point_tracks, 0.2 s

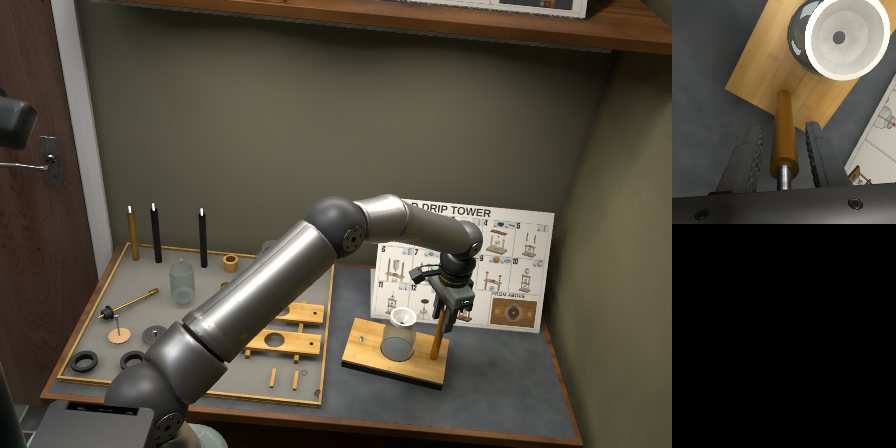R 233 211 1424, -9 80 59, -37 -57 73, 34. Base. Camera 1910, 8 -81 -59
0: (452.0, 278.0, 1.354)
1: (447.5, 328.0, 1.405)
2: (435.5, 311.2, 1.444)
base: (0.000, 0.000, 0.000)

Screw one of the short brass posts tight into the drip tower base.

0: (452.0, 278.0, 1.354)
1: (446.9, 327.2, 1.407)
2: (436.1, 312.0, 1.442)
